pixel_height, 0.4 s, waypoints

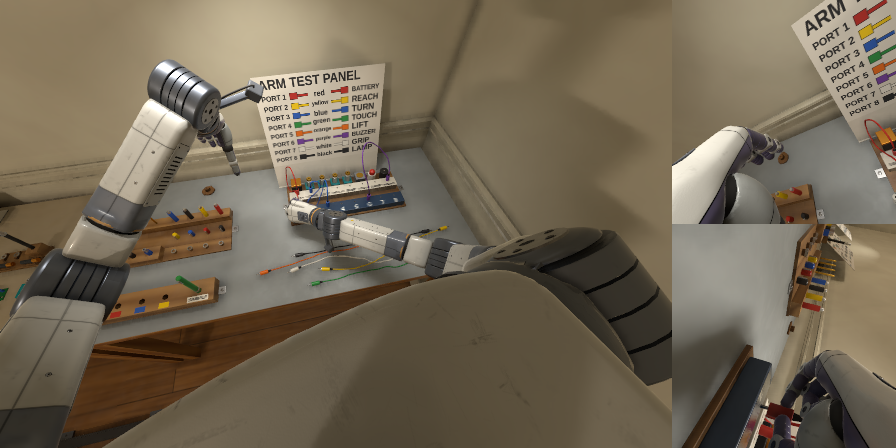R -134 683 520, -14 46 87, -99 -3 -14, 1, tips 17 34 106, 18 56 108, 7 45 63, -10 42 56, -22 41 51. L -255 385 446, 0 100 0, 46 0 -89, 96, tips 15 12 123, 21 -106 124, 4 -106 125, -13 -107 122, -28 -104 102. Base. Camera 741, 0 84 54, 100 0 0

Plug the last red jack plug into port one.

R299205053500500500499t503522486i505479485m500500501r500500501l500500501 L229154356 B500500500
